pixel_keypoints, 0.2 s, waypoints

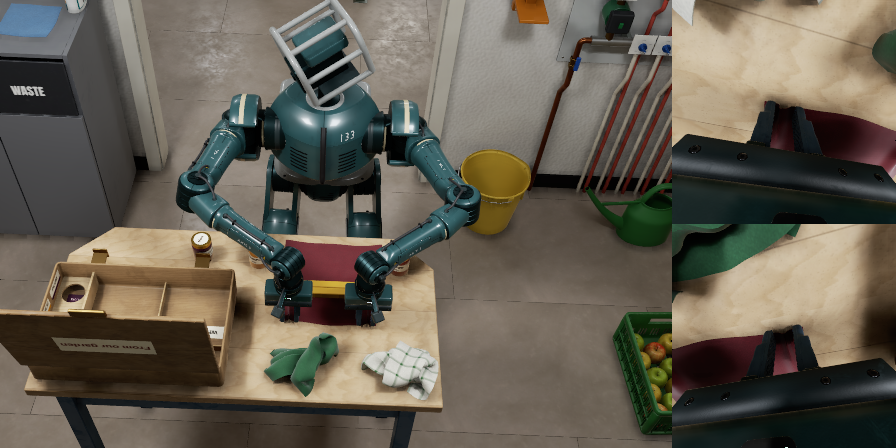R -115 227 1885, -3 66 75, -100 -4 -1, 24. L 74 237 1884, -3 66 75, -100 -4 -1, 23. Base. Camera 1586, 3 -66 -75

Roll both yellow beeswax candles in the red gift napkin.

R453594502462637502447637502 L531600501520643501534643501 B500500500
